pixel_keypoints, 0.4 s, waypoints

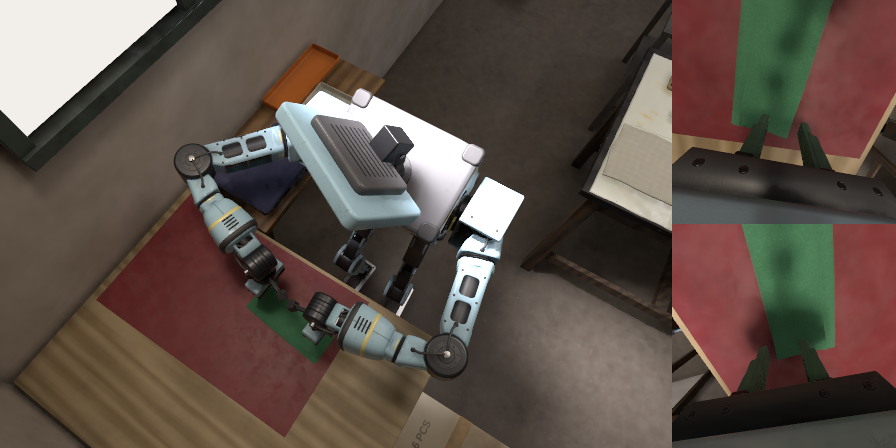R -197 190 1376, -1 44 90, -60 71 -36, 41. L -38 303 1321, -1 44 90, 60 -72 36, 41. Base. Camera 1364, 0 -44 -90

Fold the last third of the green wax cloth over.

R432578522443588519429611519 L486646523493650521479674521 B500500500
